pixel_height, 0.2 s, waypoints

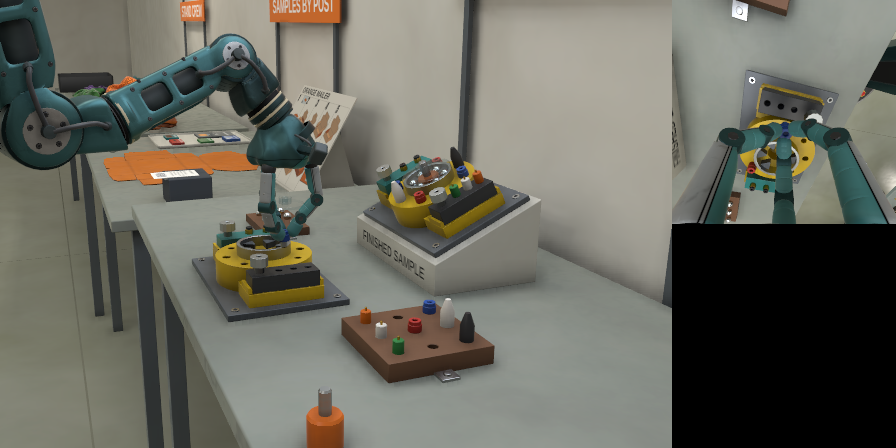R -74 287 1018, 0 100 0, -100 0 -10, 9, tips 0 -12 151, 13 8 152, -10 6 152. Base. Camera 400, 0 27 96, 100 0 0

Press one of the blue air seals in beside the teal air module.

R260217116500476500491t500512493i481490488m518491489 B500500500
